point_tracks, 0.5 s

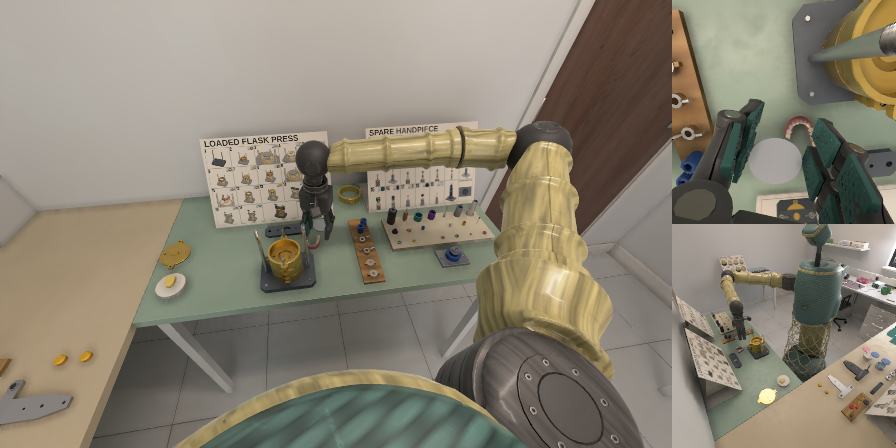R -52 14 789, 0 72 69, -97 -17 18, 49. Base. Head -33 44. Camera 1449, 0 -72 -70
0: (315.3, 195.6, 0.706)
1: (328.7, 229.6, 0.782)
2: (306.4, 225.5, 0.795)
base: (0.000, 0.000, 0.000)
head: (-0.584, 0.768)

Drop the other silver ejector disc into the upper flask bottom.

0: (282.4, 167.3, 0.649)
1: (298.3, 211.4, 0.708)
2: (273.9, 209.6, 0.714)
head: (-0.581, 0.768)
